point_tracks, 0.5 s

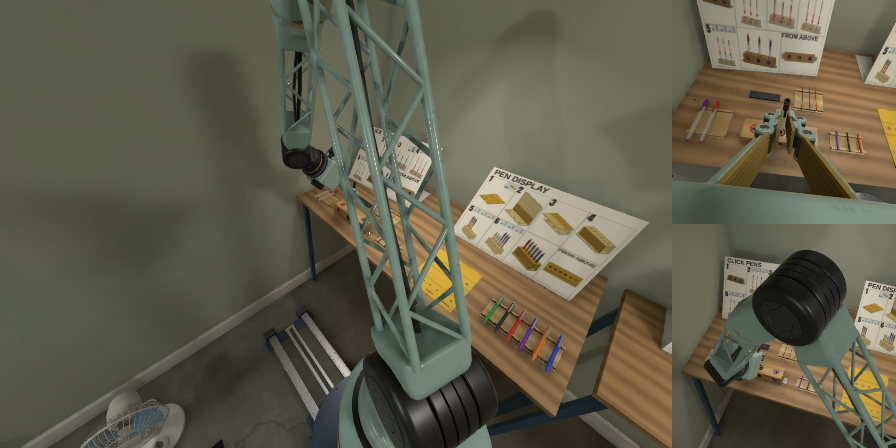R 63 -130 923, 53 26 81, 63 52 -58, 8. Camera 684, 0 -74 -67
0: (334.9, 179.5, 0.826)
1: (348.0, 190.1, 0.931)
2: (352.6, 193.0, 0.915)

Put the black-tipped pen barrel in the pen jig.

0: (335.0, 182.6, 0.833)
1: (348.6, 193.0, 0.936)
2: (351.8, 195.1, 0.925)
